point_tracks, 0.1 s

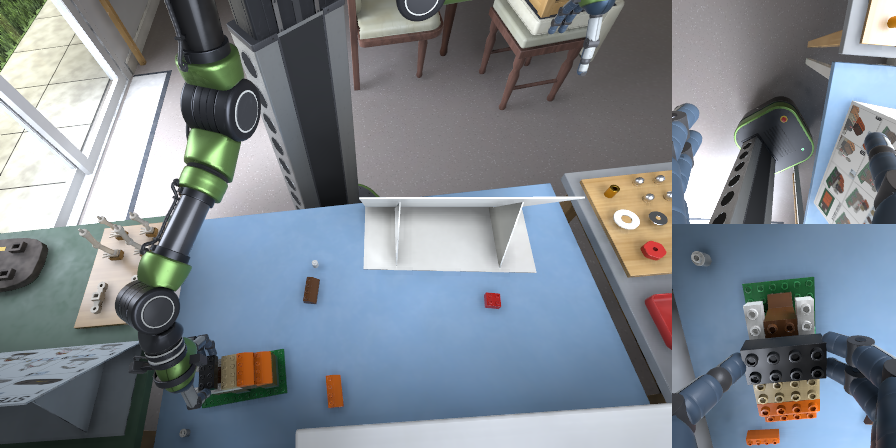R -261 298 720, 10 49 87, -15 -85 50, 57, tips 0 -37 144, 12 37 147, -12 37 147. L 515 -390 792, 10 50 86, 4 86 -51, 126, tips 0 75 145, 12 -74 147, -12 -74 147. Base. Camera 863, -10 -50 -86
0: (175.7, 362.6, 0.616)
1: (204.0, 392.8, 0.701)
2: (205.1, 351.9, 0.740)
3: (0.000, -0.037, 0.144)
4: (0.012, 0.037, 0.147)
5: (-0.012, 0.037, 0.147)
10: (597.9, -12.7, 0.689)
11: (582.0, 66.7, 0.754)
12: (557.5, 26.2, 0.829)
13: (0.000, 0.075, 0.145)
14: (0.012, -0.074, 0.147)
15: (-0.012, -0.074, 0.147)
base: (0.000, 0.000, 0.000)

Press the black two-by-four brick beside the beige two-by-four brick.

0: (176.4, 362.8, 0.619)
1: (204.5, 389.0, 0.707)
2: (205.4, 356.0, 0.738)
3: (0.000, -0.007, 0.136)
4: (0.012, 0.012, 0.141)
5: (-0.012, 0.012, 0.141)
10: (597.9, -12.6, 0.689)
11: (582.0, 66.9, 0.754)
12: (557.5, 26.4, 0.829)
